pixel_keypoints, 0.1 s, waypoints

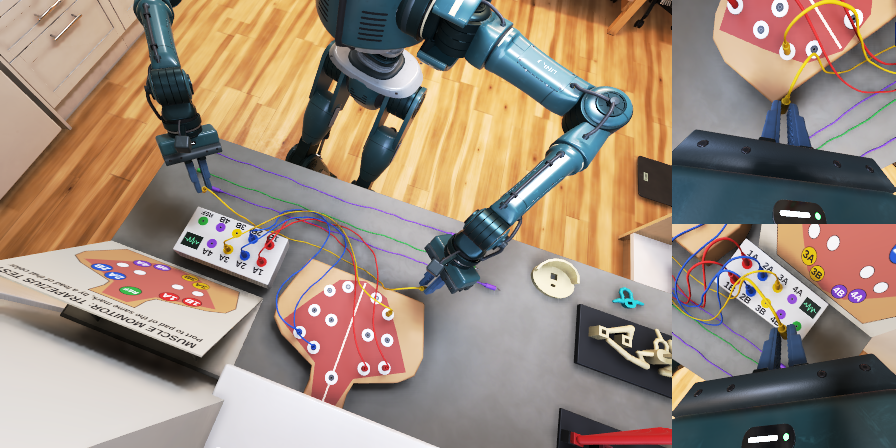R -293 -86 743, 3 78 62, -85 34 -39, 11. L 205 137 757, -30 61 73, -36 -78 51, 11. Base. Camera 1632, 6 -39 -92

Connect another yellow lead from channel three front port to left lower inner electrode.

R365378516385455494376459501 L609544514574583498578594506
